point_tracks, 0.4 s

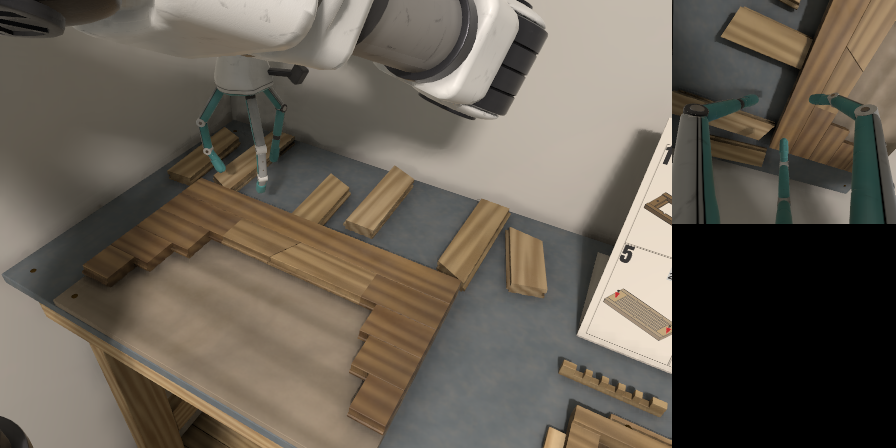R -137 -90 836, -3 77 64, -61 49 -62, 88, tips 0 -51 200, 44 25 200, -44 25 200. Base. Camera 563, 3 -76 -65
0: (244.7, 100.3, 0.759)
1: (273.5, 154.5, 0.870)
2: (226.1, 182.7, 0.803)
3: (0.000, -0.051, 0.200)
4: (0.044, 0.025, 0.200)
5: (-0.044, 0.025, 0.200)
base: (0.000, 0.000, 0.000)

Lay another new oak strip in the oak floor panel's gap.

0: (209.0, 73.6, 0.830)
1: (226.3, 122.9, 0.949)
2: (208.3, 154.5, 0.867)
4: (0.043, 0.025, 0.200)
5: (-0.044, 0.026, 0.200)
